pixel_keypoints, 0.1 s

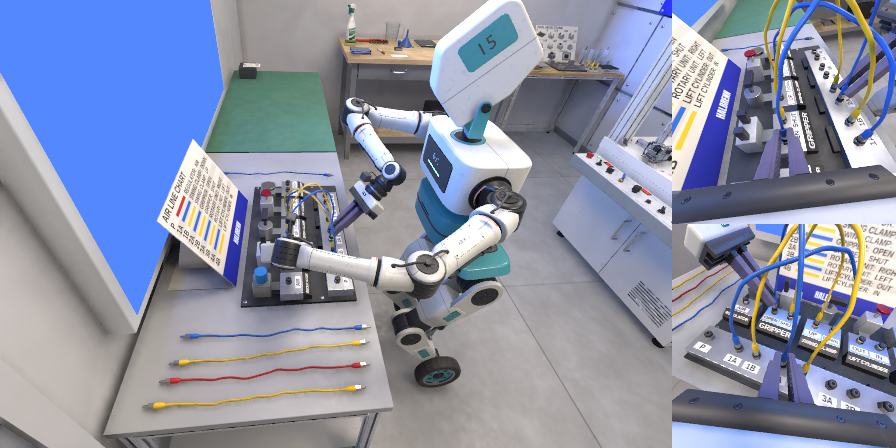R -6 18 1095, -71 67 23, -36 -62 69, 12. L -142 81 1010, -12 6 99, 99 -3 13, 11. Base. Camera 816, 6 -75 -65

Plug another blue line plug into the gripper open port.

R524472504499513509496507502 L451543507456542505448542506 B500500500
